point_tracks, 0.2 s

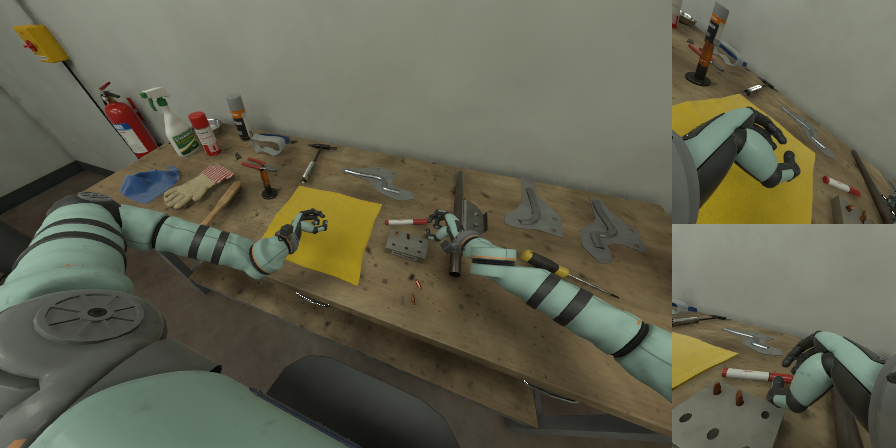R 257 7 637, -50 12 86, 34 -88 32, 9, tips 14 24 91, 15 54 92, 5 36 62. L -26 -13 615, 94 -10 33, 32 63 -71, 6, tips 14 -26 91, 15 -52 92, 6 -37 62. Base. Head 22 46. Camera 707, -2 -66 -75
0: (467.9, 220.0, 0.534)
1: (424.4, 229.9, 0.633)
2: (426.6, 221.0, 0.642)
3: (0.014, 0.024, 0.091)
4: (0.015, 0.054, 0.092)
5: (0.005, 0.036, 0.062)
10: (281.1, 222.8, 0.575)
11: (326.9, 221.3, 0.606)
12: (324.2, 215.5, 0.624)
13: (0.014, -0.026, 0.091)
14: (0.015, -0.052, 0.092)
15: (0.006, -0.037, 0.062)
base: (0.000, 0.000, 0.000)
head: (0.381, 0.802)

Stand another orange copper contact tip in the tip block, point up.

0: (467.6, 214.5, 0.537)
1: (426.0, 229.5, 0.634)
2: (426.7, 220.4, 0.644)
5: (0.005, 0.036, 0.061)
10: (281.0, 222.8, 0.575)
11: (326.9, 221.3, 0.606)
12: (324.2, 215.6, 0.624)
13: (0.015, -0.026, 0.091)
